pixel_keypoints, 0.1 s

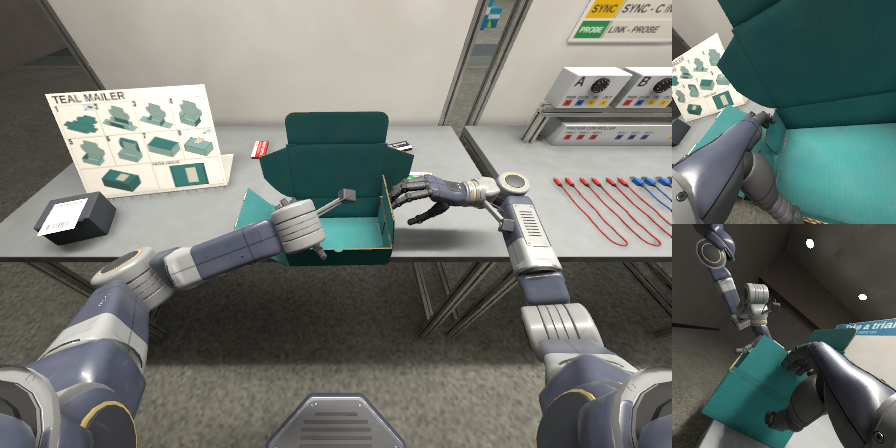R 163 -27 589, -76 44 48, -65 -49 -58, 68, tips 14 5 124, 21 88 126, 4 89 125, -13 89 122, -27 91 108. L -69 22 607, 16 51 85, 51 69 -51, 96, tips 15 37 105, 21 -129 107, 4 -131 108, -13 -131 104, -31 -125 84. Base. Head 0 49. Camera 1399, 0 -66 -75

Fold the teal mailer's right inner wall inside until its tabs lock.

R606443500567495500549471512t501503500i500501500m500499500r500499500l500499500 L456470506482538504461489504t501498502m500503501r500500501l500500501 E500500
